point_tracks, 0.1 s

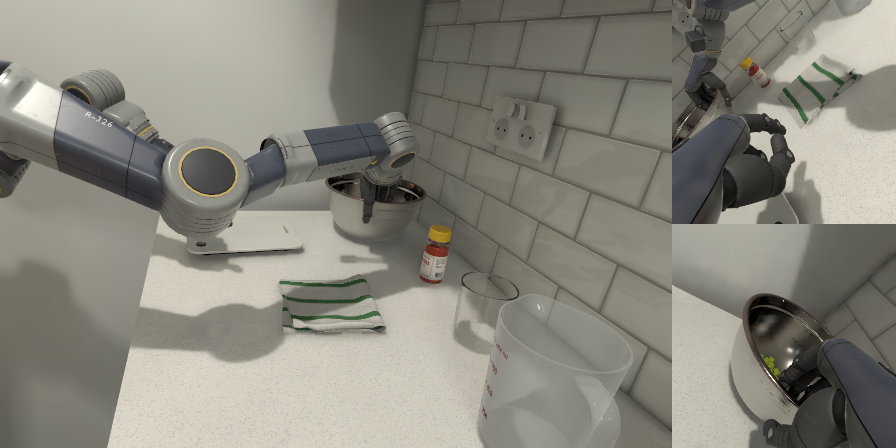R 62 -27 866, -9 80 59, 7 -59 81, 25, tips 15 25 124, 21 66 125, 4 66 125, -13 63 122, -28 68 109. L -239 -4 710, 6 93 37, -100 7 -1, 0, tips 33 -78 95, 29 -110 121, 5 -40 64, -10 -37 59, -22 -37 55. Camera 371, 11 -93 -36
0: (374.2, 156.2, 0.795)
1: (365.7, 215.9, 0.848)
2: (366.0, 203.3, 0.884)
3: (0.015, 0.025, 0.124)
4: (0.021, 0.066, 0.125)
5: (0.004, 0.066, 0.125)
6: (-0.013, 0.063, 0.122)
7: (-0.028, 0.068, 0.109)
10: (175.9, 148.3, 0.665)
11: (184.0, 220.8, 0.710)
12: (196.2, 220.0, 0.710)
13: (0.033, -0.078, 0.095)
14: (0.029, -0.110, 0.121)
15: (0.005, -0.040, 0.064)
16: (-0.010, -0.037, 0.059)
17: (-0.022, -0.037, 0.055)

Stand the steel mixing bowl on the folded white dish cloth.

0: (374.2, 156.2, 0.795)
1: (365.7, 214.7, 0.851)
2: (366.0, 204.3, 0.881)
3: (0.015, 0.029, 0.124)
4: (0.021, 0.061, 0.125)
5: (0.004, 0.061, 0.125)
6: (-0.013, 0.057, 0.122)
7: (-0.028, 0.063, 0.109)
10: (175.9, 148.3, 0.665)
11: (184.0, 220.8, 0.710)
12: (196.1, 220.0, 0.710)
13: (0.032, -0.078, 0.094)
14: (0.029, -0.109, 0.122)
